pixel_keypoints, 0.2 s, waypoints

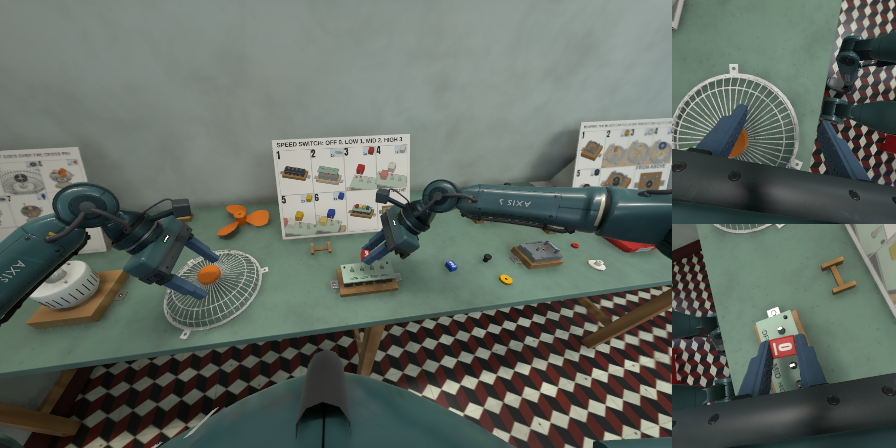R 78 72 539, -61 60 52, 0 -65 76, 26. L -265 102 456, 45 63 64, 14 66 -74, 78. Base. Camera 510, 0 -75 -66

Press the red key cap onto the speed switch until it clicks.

R543498500518559517516543500 L313522504363605501377546502 B499500500
